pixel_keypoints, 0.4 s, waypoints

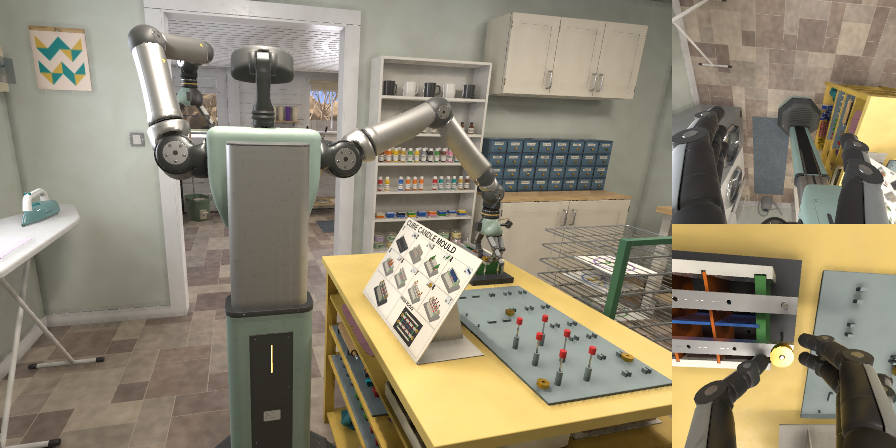R 548 118 1467, -1 97 25, 36 24 -90, 34, tips 0 -27 145, 23 25 146, 0 25 146, -23 103 129. L -541 -357 1508, -3 96 26, 97 -3 23, 126, tips 0 76 145, 23 -74 147, 0 -74 147, -23 -74 147. Base. Camera 1432, 3 -96 -26

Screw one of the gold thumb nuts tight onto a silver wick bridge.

R651499500640543501655551498t500500500i500500500m500500500r500500500 L354308500376358500336357500 B501500500
